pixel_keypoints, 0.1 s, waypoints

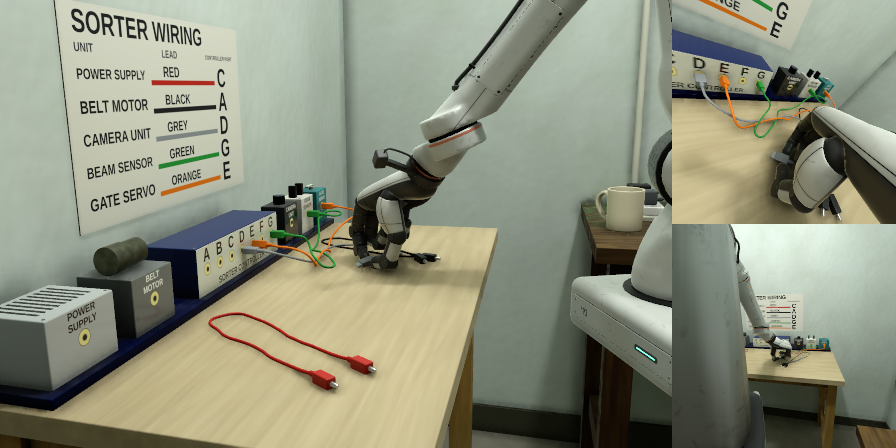R 62 76 1127, -14 97 19, -46 -24 86, 5, tips 24 48 154, 25 87 157, 9 62 105, -14 57 94, -30 55 85. Base. Camera 303, -3 -98 -20

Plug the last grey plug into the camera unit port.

R541463506536566499530561500t500500501i500500500m500500500r500500500l501500500 B500500500
